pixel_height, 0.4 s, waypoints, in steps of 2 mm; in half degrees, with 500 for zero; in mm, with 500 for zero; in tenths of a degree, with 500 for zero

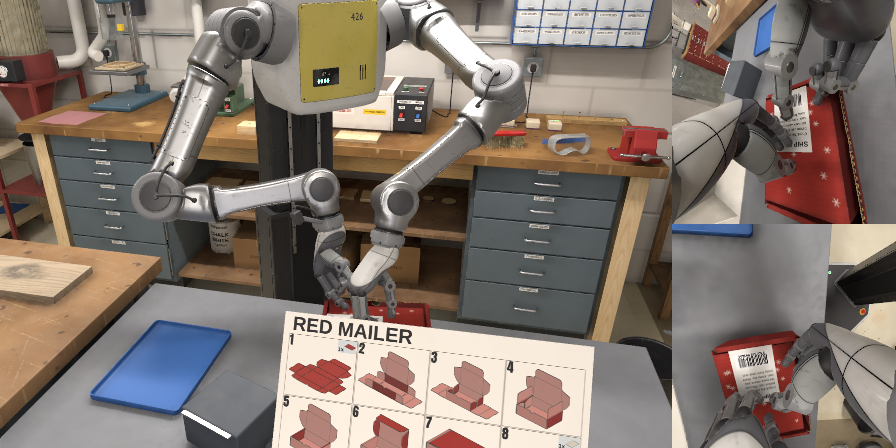R 23 629 961, 53 56 -63, -36 83 43, 29, tips 13 18 134, 16 80 135, 7 47 81, -11 44 71. L 87 641 907, 36 93 -10, 83 -27 48, 20, tips 15 -32 134, 24 -67 135, 6 -69 135, -11 -70 131. Base. Camera 1568, 0 43 90, 100 1 0

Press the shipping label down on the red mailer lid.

R348297469500500500504t500500500i499508501m499500500r500499499 L382317463500500500504t500500500i501494501m500500500r500500500 B500500500
